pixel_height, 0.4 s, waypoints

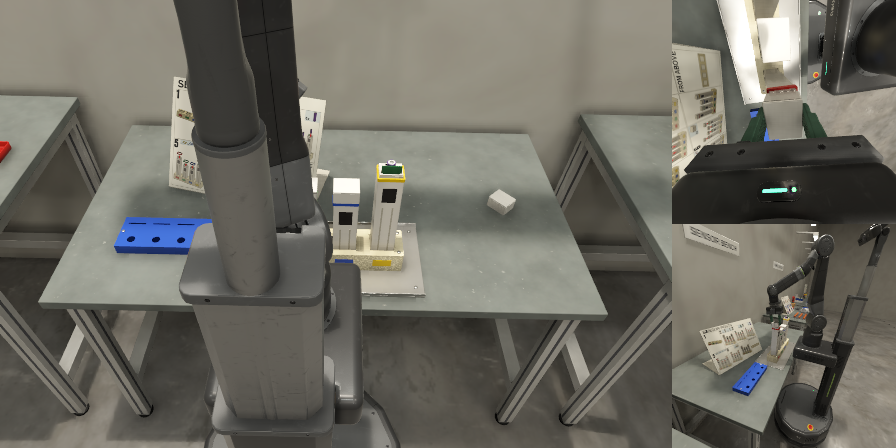R -146 618 788, 0 98 -19, 0 -19 -98, 46. Base. Camera 926, 1 72 70, 100 -2 0

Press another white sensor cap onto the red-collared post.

R258157306500500494490 B500500500
